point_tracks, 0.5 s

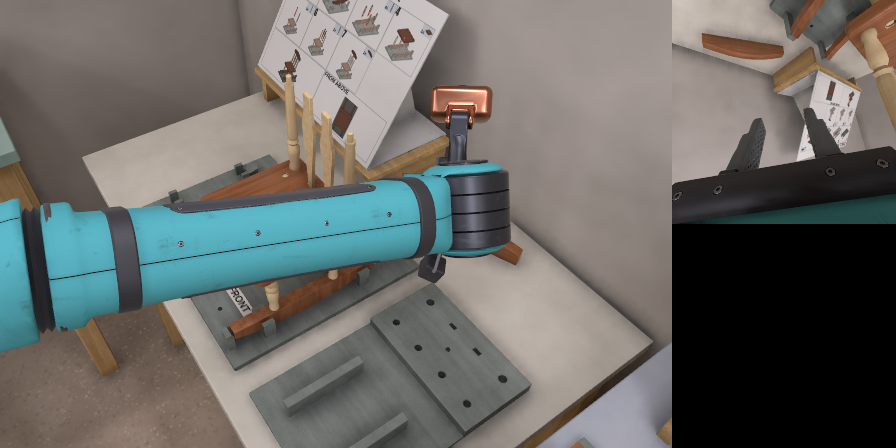R 140 -48 792, 7 -14 99, -100 -4 7, 46. Base. Camera 1514, 0 -68 -73
0: (450.5, 196.4, 0.674)
1: (464.6, 188.5, 0.790)
2: (414.7, 186.7, 0.794)
base: (0.000, 0.000, 0.000)

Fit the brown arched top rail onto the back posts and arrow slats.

0: (489.0, 202.6, 0.769)
1: (472.2, 192.0, 0.892)
2: (431.7, 203.0, 0.880)
